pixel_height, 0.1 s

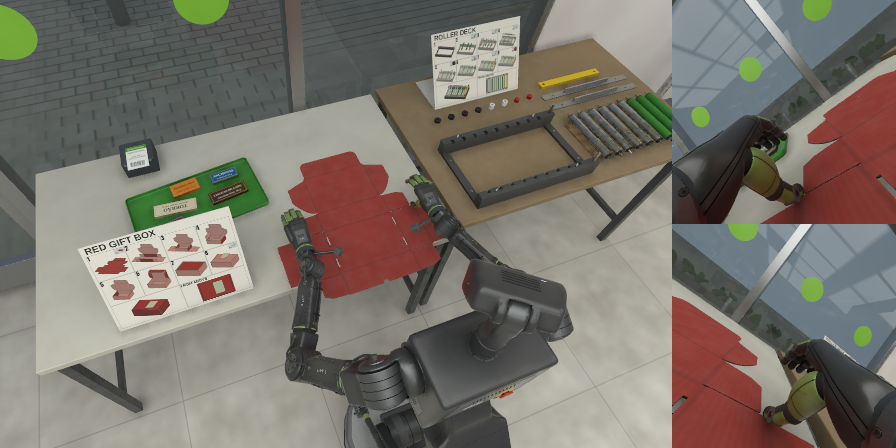R 304 1275 995, -25 71 66, -24 -70 67, 69, tips 17 4 125, 21 88 125, 4 88 125, -12 89 122, -27 90 109. L -108 1275 844, -25 72 65, 24 70 -68, 70, tips 15 -3 124, 21 -88 126, 4 -88 125, -12 -89 121, -28 -91 108. Base. Camera 1319, 2 83 55, 100 -2 0

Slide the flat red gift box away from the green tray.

R409192036499500499510t497490498i500500500m500500500r500500500 L295225035499500499512t503512498i500501500m500500500r500500500 B499500500
